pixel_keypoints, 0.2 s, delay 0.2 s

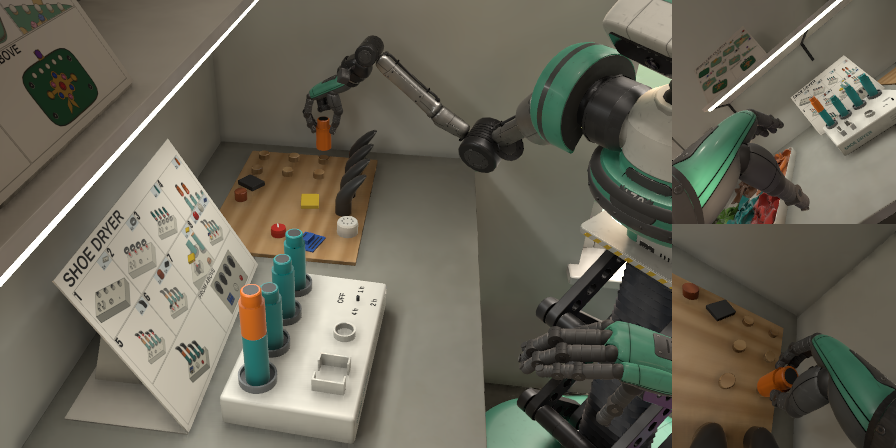R -30 -229 1642, -1 84 54, -92 -22 33, 28, tips 15 24 124, 24 67 125, 6 68 125, -10 42 57, -21 41 51. L 255 174 758, -60 56 58, 75 65 14, 96, tips 15 12 123, 21 -106 124, 4 -106 125, -13 -107 122, -28 -104 102. Base. Camera 806, 1 -84 -54

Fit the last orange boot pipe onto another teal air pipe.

R481284447489360451475357447t502524493i498488497m501488496r500502499l501499501 L825660500 B500500500
